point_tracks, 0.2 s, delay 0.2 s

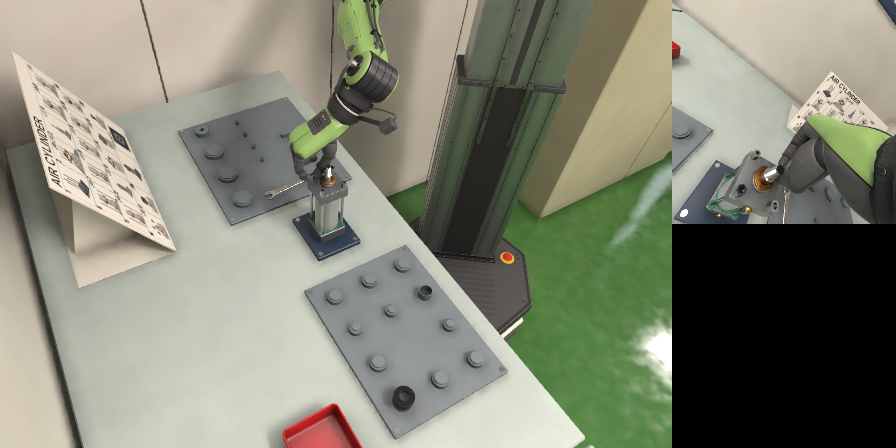R -46 -94 1015, -8 56 82, -92 28 -28, 0, tips 15 38 123, 16 57 124, 6 45 63, -10 43 55. Base. Camera 881, 3 -64 -77
0: (313.9, 128.5, 0.917)
1: (315.7, 172.0, 1.018)
2: (305.9, 174.7, 1.013)
3: (0.015, 0.038, 0.123)
4: (0.016, 0.057, 0.124)
5: (0.006, 0.045, 0.063)
6: (-0.010, 0.043, 0.055)
base: (0.000, 0.000, 0.000)

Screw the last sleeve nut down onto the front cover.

0: (313.8, 128.4, 0.917)
1: (316.7, 171.6, 1.019)
2: (304.8, 174.8, 1.012)
3: (0.015, 0.032, 0.124)
4: (0.015, 0.061, 0.125)
5: (0.006, 0.044, 0.068)
6: (-0.010, 0.041, 0.059)
